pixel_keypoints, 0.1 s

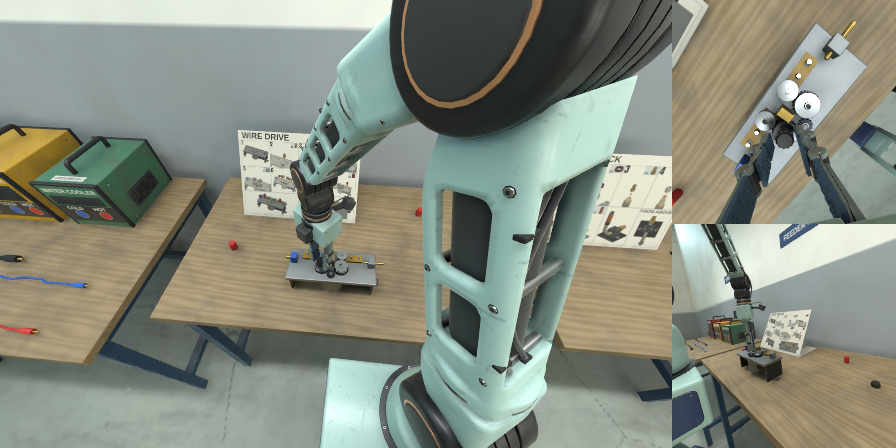R -40 92 654, 0 64 77, 73 52 -44, 32. Base. Camera 692, 0 -65 -76

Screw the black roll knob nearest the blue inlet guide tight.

R482508500478546489491552512 B500500500
